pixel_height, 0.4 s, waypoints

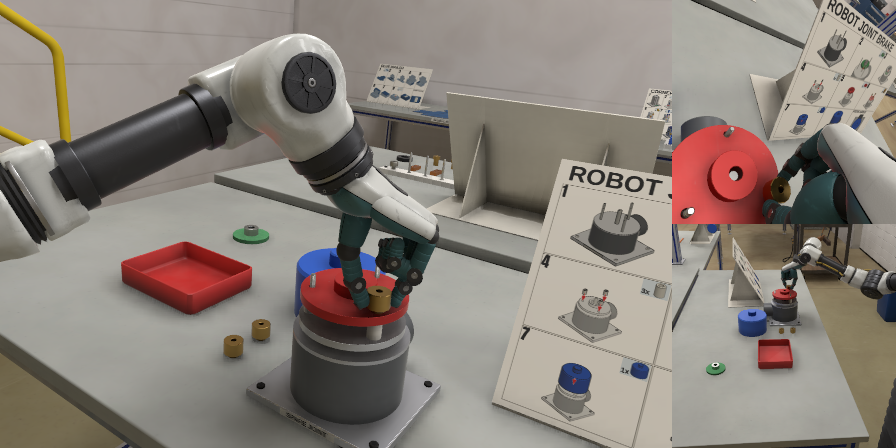R 61 237 475, 0 100 -2, 95 1 30, 9, tips 18 30 124, 16 63 125, 6 45 63, -10 42 57, -22 42 51. Base. Camera 387, 3 33 94, 100 -8 0

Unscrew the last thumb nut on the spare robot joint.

R380294149500430501491t497512497i502487496m500500500r499501499l500500500 B500500500
